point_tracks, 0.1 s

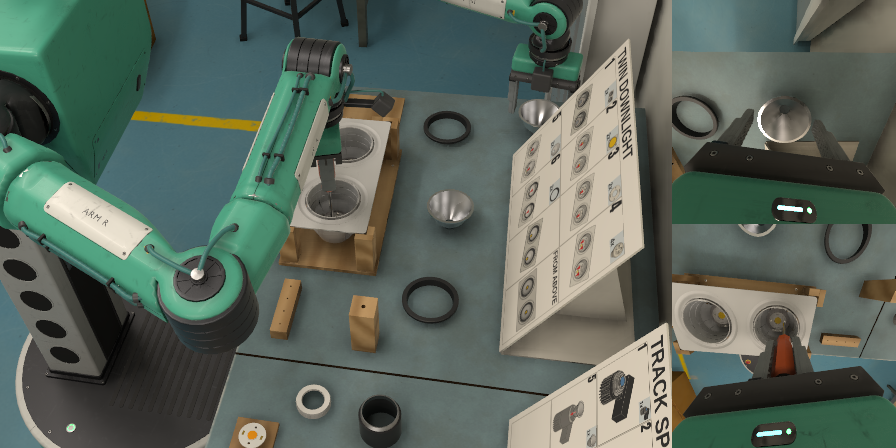R -13 -74 1307, 7 67 74, 8 74 -67, 25. L 364 -203 1524, 6 67 74, 93 23 -28, 87. Base. Camera 1868, -6 -67 -74
0: (320.0, 114.6, 1.218)
1: (325.6, 164.4, 1.322)
2: (327.7, 184.8, 1.292)
10: (547.2, 54.5, 1.435)
11: (569.1, 115.1, 1.509)
12: (509.4, 103.7, 1.539)
base: (0.000, 0.000, 0.000)

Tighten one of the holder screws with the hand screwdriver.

0: (320.3, 114.9, 1.217)
1: (324.0, 170.7, 1.312)
2: (329.6, 178.7, 1.300)
10: (547.3, 54.2, 1.435)
11: (569.2, 114.8, 1.509)
12: (509.5, 103.4, 1.539)
